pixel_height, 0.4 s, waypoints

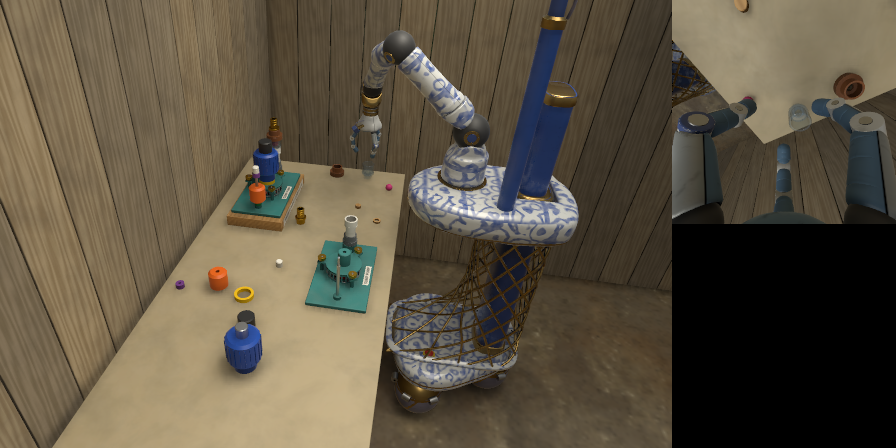R 149 879 1758, 0 100 -1, -35 1 94, 71, tips 0 -43 146, 38 22 146, -37 21 146. Base. Camera 1042, 2 57 82, 100 -3 0

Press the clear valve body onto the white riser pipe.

R368152118501504501501t500500500i500500500m500500500 B500500500
